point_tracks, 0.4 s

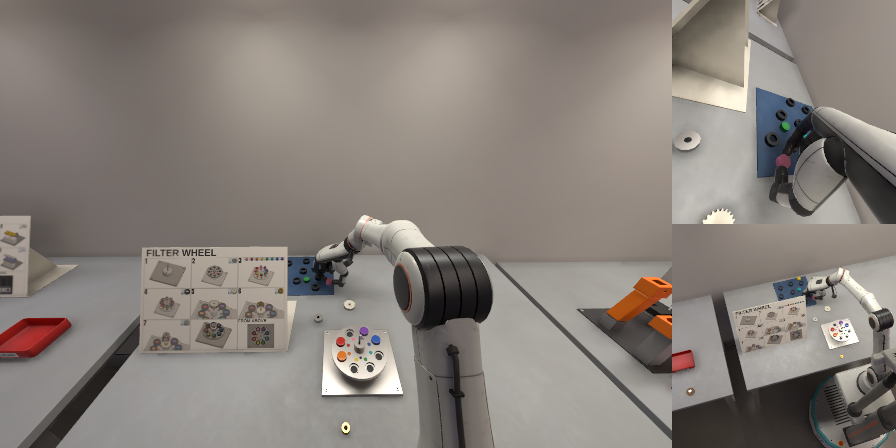R -25 227 868, 0 88 47, -87 -23 43, 9, tips 25 44 154, 25 86 156, 9 62 90, -14 59 80, -31 59 73. Base. Camera 629, 0 -88 -47
0: (328.2, 256.5, 0.812)
1: (331.9, 283.0, 0.862)
2: (325.5, 280.4, 0.874)
3: (0.025, 0.044, 0.154)
4: (0.025, 0.086, 0.156)
5: (0.009, 0.062, 0.090)
6: (-0.014, 0.059, 0.080)
7: (-0.031, 0.059, 0.073)
base: (0.000, 0.000, 0.000)

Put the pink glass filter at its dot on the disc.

0: (329.3, 257.9, 0.797)
1: (331.9, 284.4, 0.849)
2: (327.4, 282.6, 0.858)
3: (0.024, 0.048, 0.153)
4: (0.025, 0.082, 0.154)
5: (0.009, 0.063, 0.090)
6: (-0.014, 0.061, 0.080)
7: (-0.030, 0.059, 0.073)
